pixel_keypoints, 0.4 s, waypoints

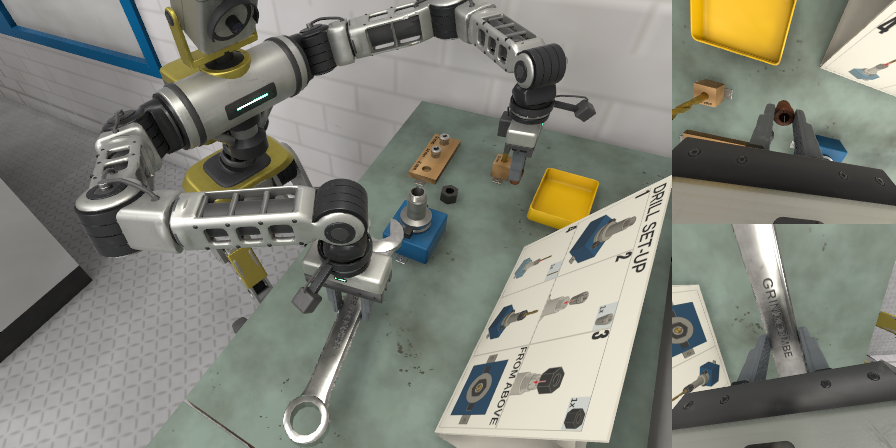R 24 126 644, 9 67 74, -92 -22 31, 37. L 351 -107 823, 13 69 72, -47 68 -56, 24. Base. Camera 713, -9 -67 -74

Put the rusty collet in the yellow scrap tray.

R509548497530627500501614495 L744348563730430558733415550 B500500500
